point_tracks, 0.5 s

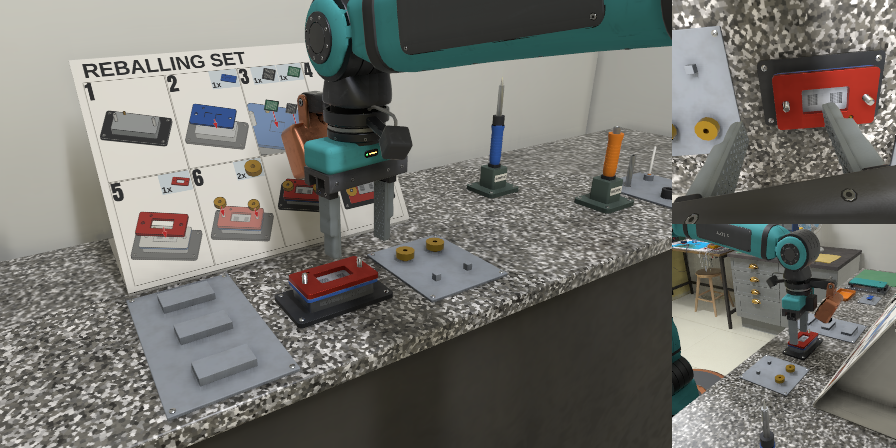R 26 16 606, 3 92 40, -80 26 -55, 64. Camera 1228, -3 -92 -40
0: (355.8, 135.7, 0.558)
1: (383.7, 226.9, 0.628)
2: (328.6, 246.6, 0.583)

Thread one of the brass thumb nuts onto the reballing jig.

0: (430.1, 130.3, 0.632)
1: (435.0, 213.7, 0.700)
2: (417.5, 227.3, 0.661)
